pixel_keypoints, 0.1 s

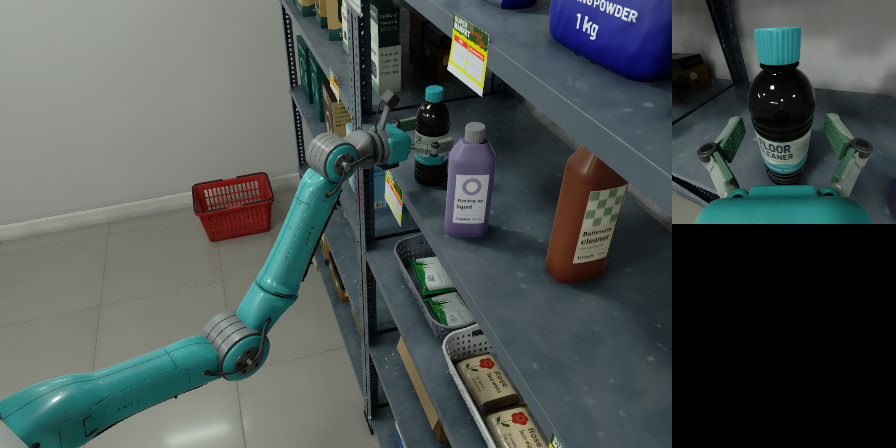R 192 -179 1140, 85 -26 46, 53 49 -70, 96. Camera 1971, -6 -80 -60

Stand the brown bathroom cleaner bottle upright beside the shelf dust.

R543383496
